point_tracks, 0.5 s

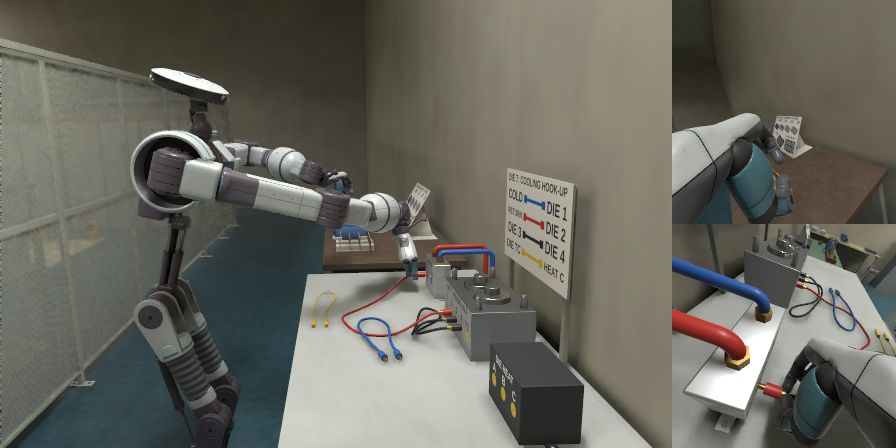R 299 201 1947, 25 89 39, -10 42 -90, 0, tips 24 45 133, 27 68 135, 9 56 78. L 65 -116 2226, 53 75 40, -29 60 -74, 9, tips 24 -37 133, 26 -79 135, 9 -54 93. Base. Camera 619, -3 -98 -19
0: (407.6, 248.4, 1.900)
1: (413.5, 274.4, 1.956)
2: (413.7, 277.1, 1.938)
3: (0.024, 0.045, 0.133)
4: (0.027, 0.068, 0.135)
5: (0.009, 0.056, 0.078)
10: (335.3, 174.7, 2.178)
11: (349.0, 198.3, 2.216)
12: (350.7, 194.5, 2.237)
13: (0.024, -0.037, 0.133)
14: (0.026, -0.079, 0.135)
15: (0.009, -0.054, 0.093)
base: (0.000, 0.000, 0.000)

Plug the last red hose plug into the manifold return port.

0: (411.6, 248.4, 1.899)
1: (417.5, 274.4, 1.954)
2: (417.7, 277.1, 1.936)
3: (0.028, 0.070, 0.119)
4: (0.032, 0.045, 0.119)
10: (335.4, 174.8, 2.179)
11: (349.0, 198.4, 2.216)
12: (350.8, 194.6, 2.237)
13: (0.024, -0.037, 0.134)
14: (0.025, -0.079, 0.135)
